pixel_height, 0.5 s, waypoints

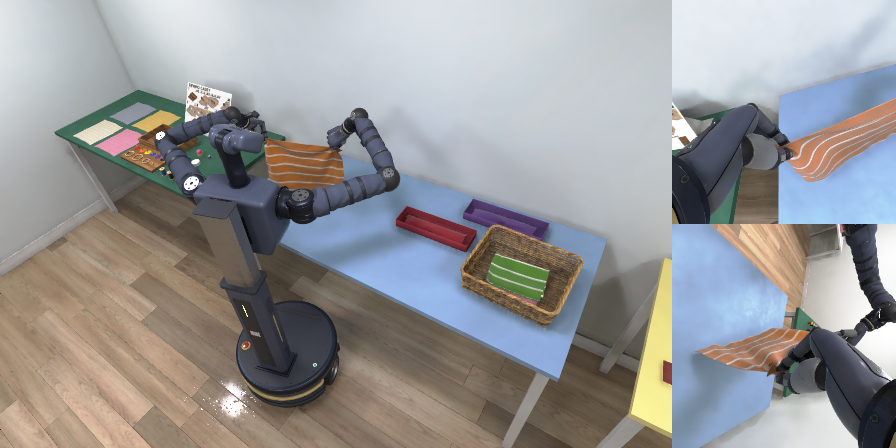R -98 1013 1567, -8 81 58, -94 14 -32, 0, tips 11 40 125, 17 51 125, 6 45 63, -11 43 56, -22 42 51. L -440 1012 1685, 24 97 -8, -32 0 -95, 0, tips 13 -40 125, 17 -51 126, 7 -45 63, -10 -43 56, -22 -42 51. Base. Camera 1336, -7 69 72, 99 10 0

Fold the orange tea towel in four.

R336147324t505514496i502488495m500500500r500500500l501499500 L265139324501500500500t503486496i502513495m500500500r500500500l500500500 B492500474
